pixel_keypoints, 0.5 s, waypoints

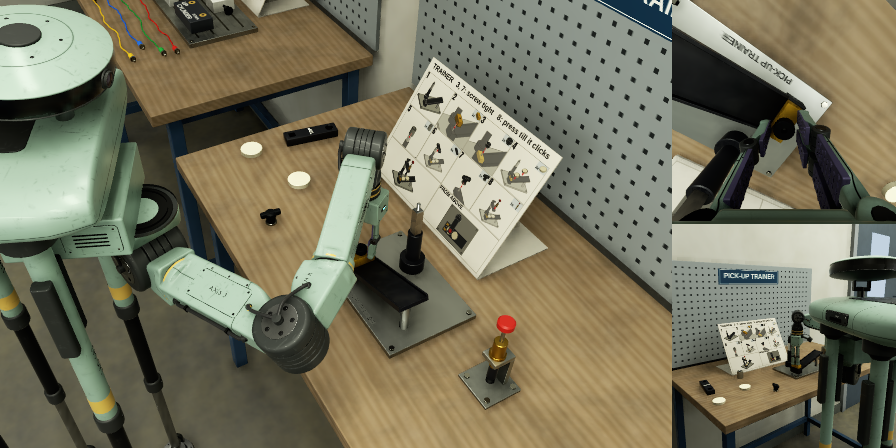R 51 44 1343, 0 72 69, -88 -32 34, 33. Base. Camera 1037, 1 -73 -69

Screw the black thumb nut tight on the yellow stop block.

R526465500532536502517527498
